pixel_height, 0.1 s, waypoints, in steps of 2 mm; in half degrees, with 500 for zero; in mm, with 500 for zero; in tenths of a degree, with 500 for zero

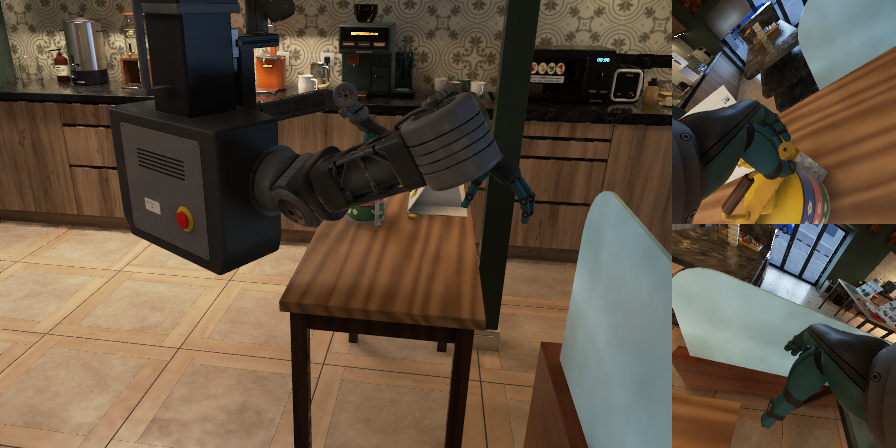R 315 385 1033, 5 99 14, 90 1 -43, 96, tips 15 -12 123, 21 106 124, 4 106 125, -13 107 122. L 125 460 1604, -1 100 0, -100 -1 6, 31, tips 15 -24 124, 24 -70 125, 6 -70 125, -10 -42 57. Base. Camera 1438, 0 38 93, 100 0 0

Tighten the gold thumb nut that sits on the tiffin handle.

R495207527500500500500 L377162490500432499502t500500500i500500500m500499500r500502508 B500500500
